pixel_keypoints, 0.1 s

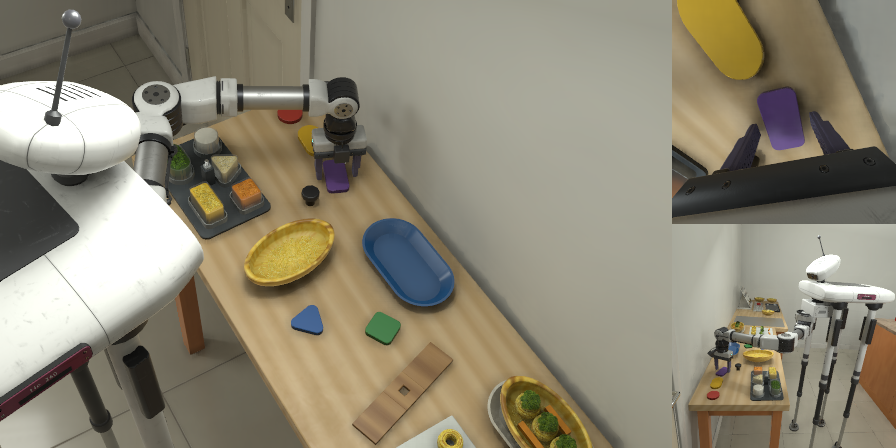R 2 -115 1854, -5 61 79, 99 -10 13, 69. Base. Camera 1418, 5 -61 -79

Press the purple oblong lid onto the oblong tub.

R503366501481424501518419501 B500500500
